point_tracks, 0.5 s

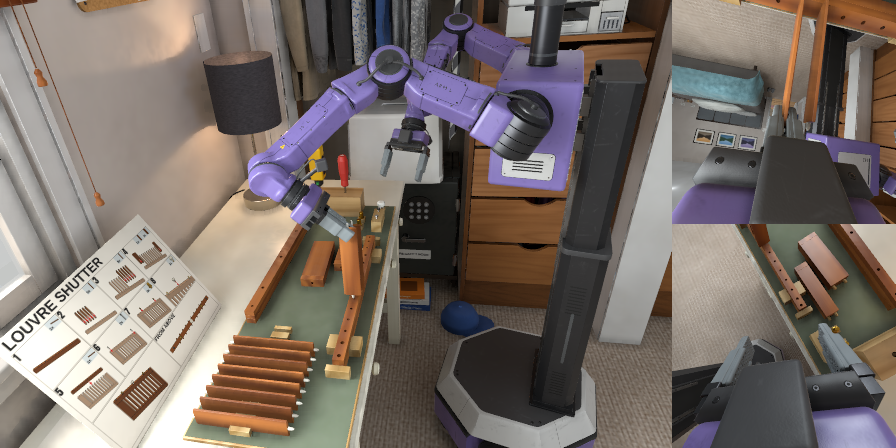R 181 -139 1287, -26 96 -7, -85 -20 49, 94. L 24 18 993, 80 58 15, 20 -50 84, 7. Base. Camera 746, -9 -86 -50
0: (410.7, 132.3, 1.295)
1: (419.1, 176.2, 1.259)
2: (381.4, 170.3, 1.314)
10: (301.0, 198.7, 0.975)
11: (347.4, 228.2, 1.005)
12: (345.1, 234.8, 0.982)
base: (0.000, 0.000, 0.000)

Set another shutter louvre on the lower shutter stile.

0: (410.6, 132.3, 1.295)
1: (419.0, 176.2, 1.259)
2: (381.4, 170.3, 1.314)
10: (301.2, 201.3, 0.978)
11: (347.2, 231.5, 1.005)
12: (345.5, 236.4, 0.988)
base: (0.000, 0.000, 0.001)
